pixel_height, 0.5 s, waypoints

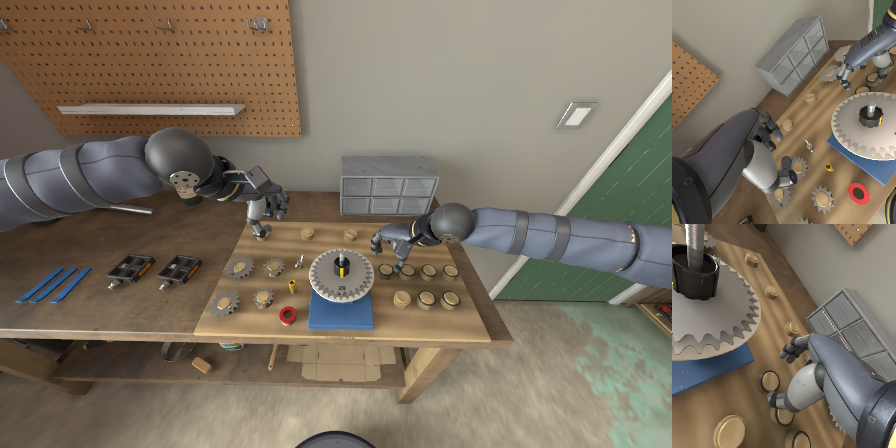R 135 460 388, -2 100 0, -56 -2 83, 55, tips 15 12 124, 23 82 125, 6 83 125, -10 40 66, -22 39 59. L -131 319 360, 7 100 -2, -39 0 -92, 16, tips 17 -25 106, 17 -69 108, 6 -44 75, -10 -40 66, -22 -39 60. Base. Camera 542, 0 66 75, 100 0 0

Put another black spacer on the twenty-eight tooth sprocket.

R387261067501502498498t500501500i500499500m500499500r500500501l500500500 L266214226504539507499t500500500i500501500m500500500r500500500l500501500 B500500500
